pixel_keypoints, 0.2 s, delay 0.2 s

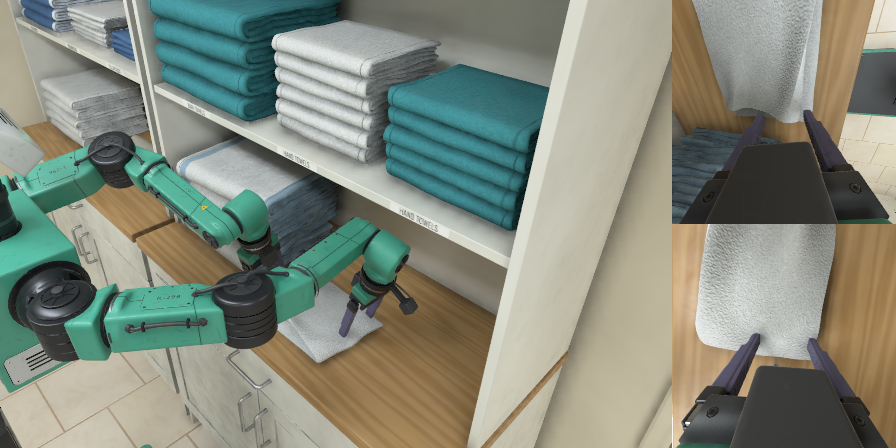R 45 207 1109, -21 67 71, 72 -38 58, 70. L -144 132 1153, 11 68 72, -66 59 -46, 57. Camera 810, 0 -84 -55

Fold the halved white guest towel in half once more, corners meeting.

R535596501505660501535630501 L429549516425618512450586514
